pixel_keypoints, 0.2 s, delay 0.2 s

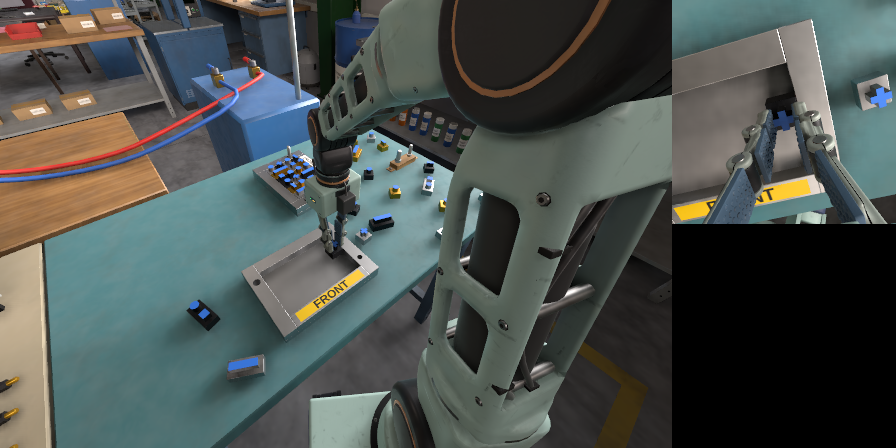R -6 39 633, 0 70 72, 78 -45 43, 19. Base. Camera 542, 0 -69 -72

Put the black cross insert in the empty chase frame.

R496467501488532497505516506
